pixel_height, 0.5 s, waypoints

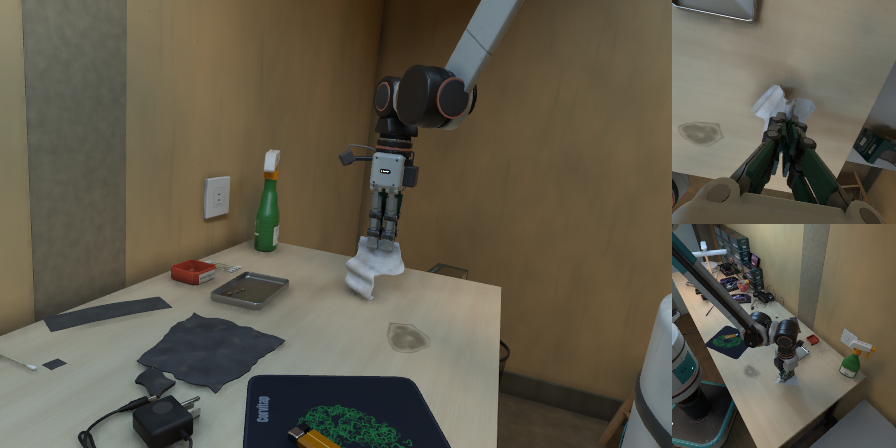R 105 199 815, -1 100 0, 34 0 94, 4. Camera 296, 2 21 98, 99 -10 0

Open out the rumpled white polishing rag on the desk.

R395245076471501517496
